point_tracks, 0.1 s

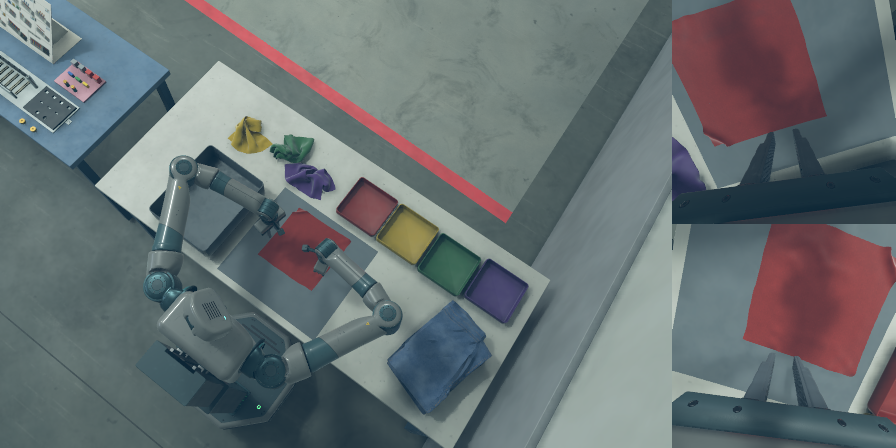R -46 183 2161, -5 33 94, 43 -84 32, 33. L -272 32 2205, -5 34 94, -71 65 -27, 33. Base. Camera 2976, 5 -34 -94
0: (324.8, 258.9, 2.048)
1: (321.2, 272.0, 2.153)
2: (326.7, 261.1, 2.170)
10: (269.5, 221.0, 2.092)
11: (267.0, 234.6, 2.198)
12: (276.2, 226.5, 2.212)
base: (0.000, 0.000, 0.000)

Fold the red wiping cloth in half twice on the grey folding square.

0: (319.5, 265.6, 2.046)
1: (317.2, 279.1, 2.150)
2: (320.2, 267.2, 2.168)
10: (264.8, 227.9, 2.090)
11: (261.6, 240.2, 2.197)
12: (272.4, 234.1, 2.209)
